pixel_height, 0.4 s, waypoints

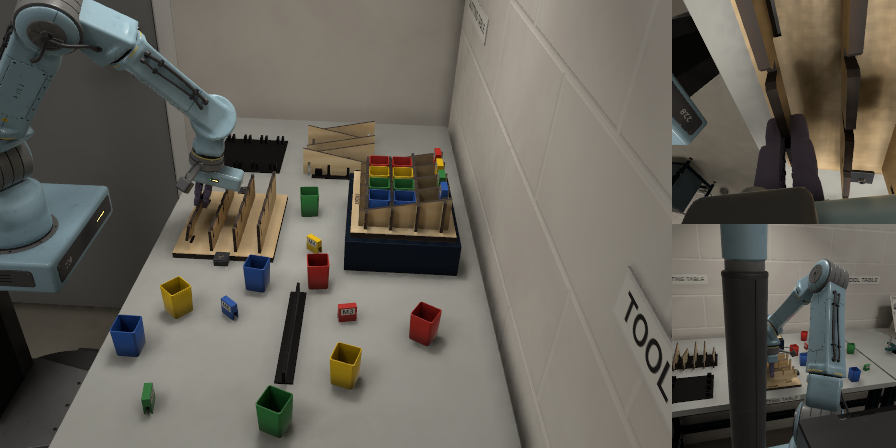R -270 671 1097, -22 97 1, 97 22 -5, 5. Base. Camera 731, 1 55 83, 100 -2 0

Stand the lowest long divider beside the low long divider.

R200201057500500500495 B500500500
